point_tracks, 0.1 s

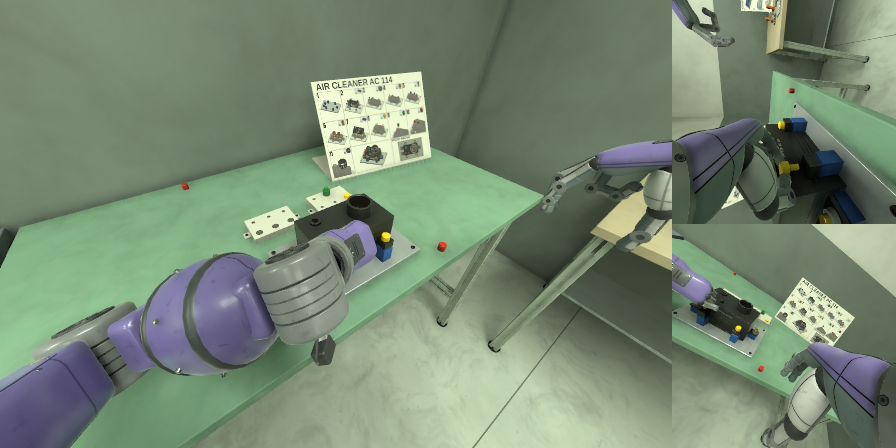R 349 -4 331, 0 75 66, -44 -59 68, 75, tips 15 2 124, 24 92 125, 6 91 125, -10 40 66. L -1 47 433, -35 5 94, -88 34 -34, 5, tips 17 -32 106, 18 -60 108, 7 -45 63, -10 -43 56. Base. Head 0 41. Camera 1267, 0 -75 -66
0: (664.6, 133.8, 0.252)
1: (629.5, 242.0, 0.299)
2: (550.3, 202.0, 0.363)
3: (0.015, 0.002, 0.124)
4: (0.024, 0.092, 0.125)
5: (0.006, 0.091, 0.125)
6: (-0.010, 0.040, 0.066)
10: (365.2, 253.3, 0.321)
11: (328.4, 251.5, 0.429)
12: (340.5, 246.3, 0.438)
13: (0.017, -0.032, 0.106)
14: (0.018, -0.060, 0.108)
15: (0.007, -0.045, 0.063)
16: (-0.010, -0.043, 0.056)
base: (0.000, 0.000, 0.000)
head: (0.002, 0.720)

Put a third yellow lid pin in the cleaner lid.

0: (664.7, 133.4, 0.252)
1: (629.6, 241.7, 0.299)
2: (550.3, 201.7, 0.363)
5: (0.006, 0.092, 0.125)
10: (365.3, 254.9, 0.325)
11: (330.0, 252.6, 0.434)
12: (339.5, 248.4, 0.440)
13: (0.016, -0.034, 0.105)
14: (0.019, -0.055, 0.106)
